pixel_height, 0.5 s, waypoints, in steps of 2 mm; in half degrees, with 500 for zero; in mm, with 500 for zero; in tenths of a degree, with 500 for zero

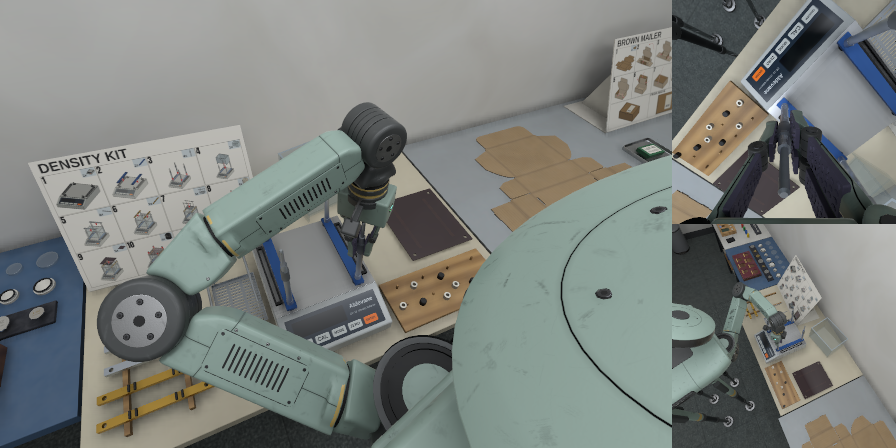R 56 529 400, 0 100 -1, -92 1 39, 14. Base. Camera 1542, 1 76 65, 100 -1 0

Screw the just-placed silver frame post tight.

R360244506500410501510 B500500500
